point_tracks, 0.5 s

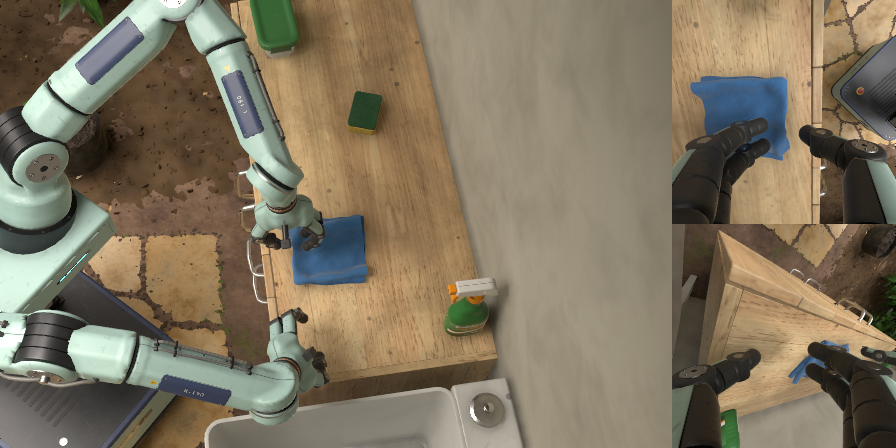R -57 231 1700, 18 -18 97, -53 -84 -6, 60, tips 0 -42 176, 15 40 178, -15 40 178. L -93 33 1783, 6 44 90, -99 16 -2, 38, tips 0 31 176, 15 -30 178, -15 -30 178. Camera 2509, 1 -44 -90
0: (292.1, 360.4, 1.584)
1: (316.7, 356.7, 1.703)
2: (295.1, 322.9, 1.698)
3: (0.000, -0.042, 0.176)
4: (0.015, 0.040, 0.178)
5: (-0.015, 0.040, 0.178)
10: (283.9, 213.2, 1.675)
11: (276.4, 241.4, 1.783)
12: (304.2, 236.8, 1.784)
13: (0.000, 0.031, 0.176)
14: (0.015, -0.030, 0.178)
15: (-0.015, -0.030, 0.178)

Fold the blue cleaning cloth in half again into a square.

0: (292.1, 360.3, 1.584)
1: (316.8, 356.7, 1.703)
2: (295.0, 322.7, 1.698)
5: (-0.015, 0.041, 0.178)
10: (285.1, 222.0, 1.710)
11: (277.0, 248.7, 1.818)
12: (304.3, 244.6, 1.819)
15: (-0.015, -0.029, 0.178)
